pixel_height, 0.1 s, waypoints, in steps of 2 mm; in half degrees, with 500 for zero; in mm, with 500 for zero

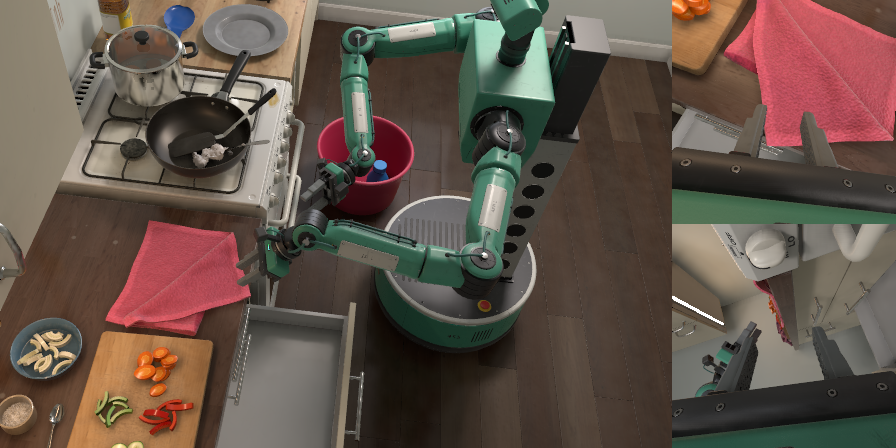R 34 1420 1186, -69 11 -72, 16 99 -1, 57. L -111 1332 900, -71 70 -10, -15 0 99, 36. Camera 2291, 6 78 62, 100 -8 0

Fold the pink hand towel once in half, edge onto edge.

R306204435499500499500 L246271479501501499500
